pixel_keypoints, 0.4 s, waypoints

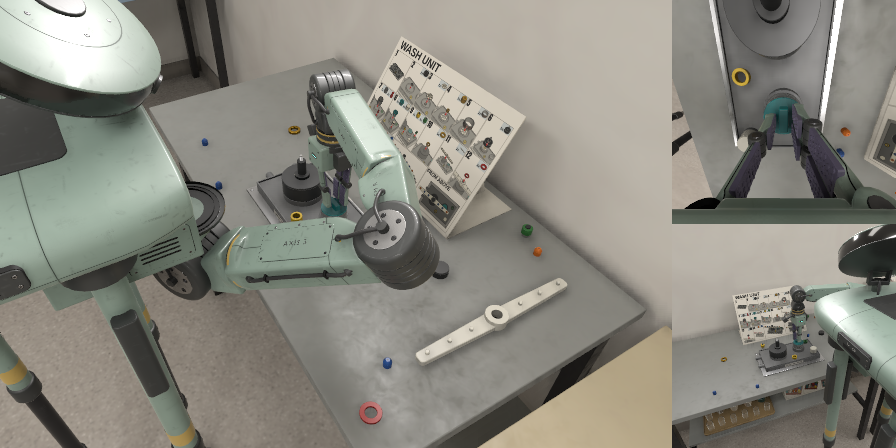R -5 -58 1100, 1 72 69, 86 -35 36, 20. Base. Camera 824, 0 -72 -69

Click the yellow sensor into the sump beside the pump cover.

R501348529490426524513413529 B500500500
